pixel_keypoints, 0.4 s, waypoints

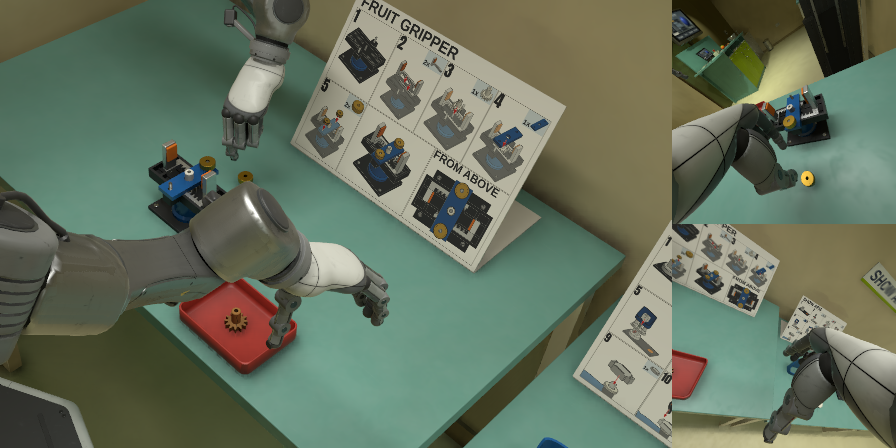R -19 110 1132, -9 70 70, 89 -27 38, 104, tips 9 -10 133, 25 112 135, 7 113 135, -11 113 131. L -156 -132 1587, -10 70 71, 34 -64 68, 21, tips 14 -25 134, 16 -77 135, 7 -46 80, -11 -44 71. Base. Camera 1132, 9 -70 -70

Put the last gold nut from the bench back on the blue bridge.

R491534500435662500529615500t500500500 L411341539412413536407433538t500500500i500500500m500500500r500500500 B500500500
